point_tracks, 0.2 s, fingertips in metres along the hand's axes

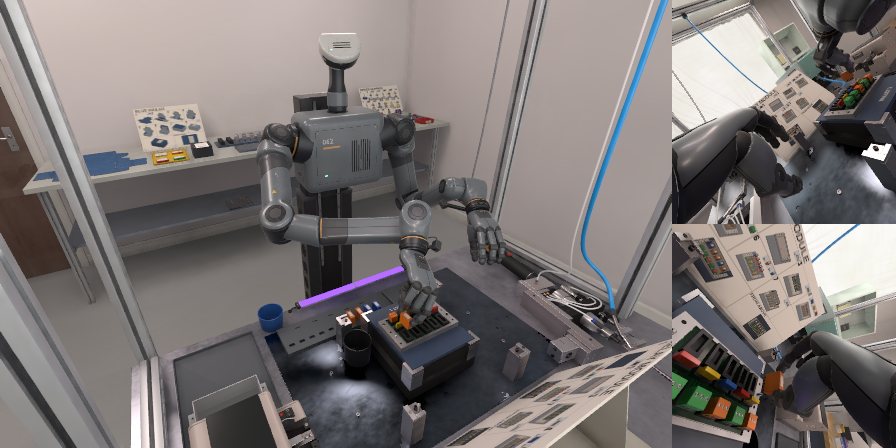R 155 198 747, -40 90 16, 29 29 -91, 11, tips 15 27 123, 25 65 125, 6 45 63, -14 43 57. L 393 92 934, 0 100 0, 2 0 100, 55, tips 17 -11 124, 27 -82 125, 6 -83 125, -16 -84 121. Base. Camera 692, -3 -88 -47
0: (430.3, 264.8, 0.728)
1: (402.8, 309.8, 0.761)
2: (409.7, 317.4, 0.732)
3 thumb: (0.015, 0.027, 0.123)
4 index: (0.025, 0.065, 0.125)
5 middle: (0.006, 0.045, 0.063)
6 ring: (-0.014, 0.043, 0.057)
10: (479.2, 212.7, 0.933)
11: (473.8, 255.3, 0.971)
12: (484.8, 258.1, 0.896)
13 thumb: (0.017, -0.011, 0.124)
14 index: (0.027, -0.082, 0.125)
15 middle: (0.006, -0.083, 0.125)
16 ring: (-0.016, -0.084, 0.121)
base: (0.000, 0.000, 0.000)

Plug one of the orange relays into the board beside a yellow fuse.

0: (430.2, 269.8, 0.733)
1: (404.5, 316.1, 0.760)
2: (409.0, 320.9, 0.741)
3 thumb: (0.020, 0.046, 0.117)
4 index: (0.024, 0.046, 0.118)
6 ring: (-0.013, 0.043, 0.057)
10: (478.9, 212.5, 0.934)
11: (473.5, 255.2, 0.971)
12: (484.5, 257.9, 0.896)
14 index: (0.027, -0.083, 0.125)
